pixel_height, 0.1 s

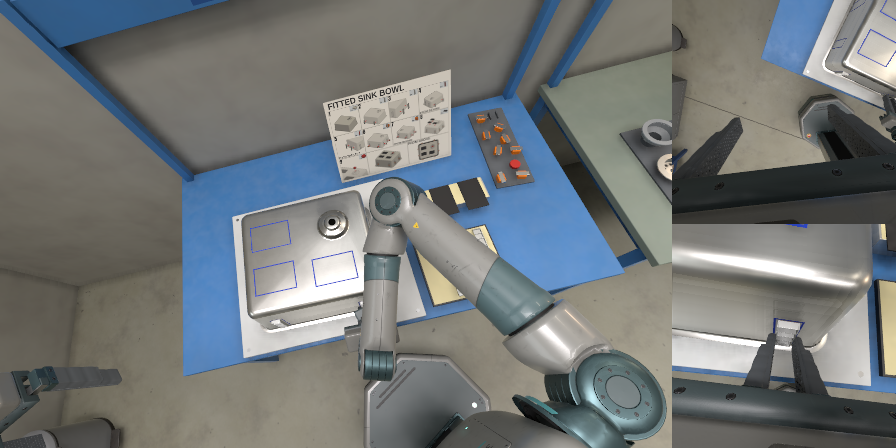R -37 955 130, -10 84 53, 98 0 19, 25. L -483 510 -74, 0 100 0, 74 0 67, 128. Base. Camera 1018, -12 91 39, 99 13 0

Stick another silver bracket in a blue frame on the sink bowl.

R366309063500500500521 L073409508 B500500500
